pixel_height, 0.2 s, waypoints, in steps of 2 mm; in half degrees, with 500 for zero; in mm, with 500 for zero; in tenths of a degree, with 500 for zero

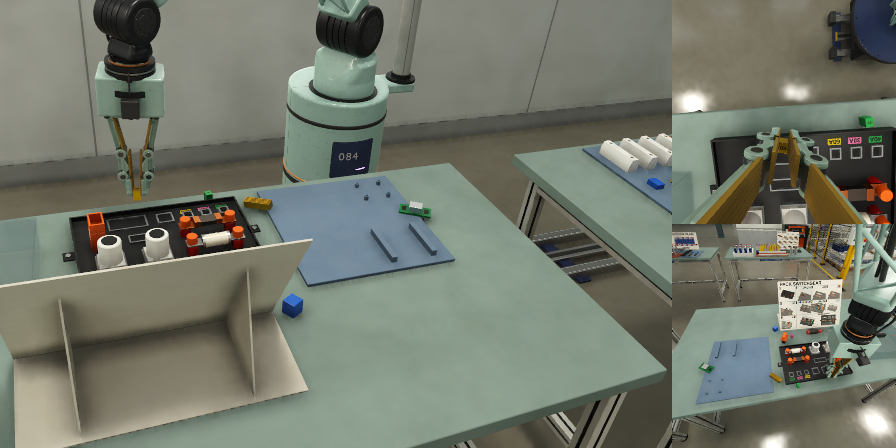R -333 741 1190, -2 100 0, 98 2 19, 13. Base. Camera 1617, 5 56 83, 100 -10 0

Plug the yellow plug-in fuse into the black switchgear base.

R181190432501477498487 B500500500
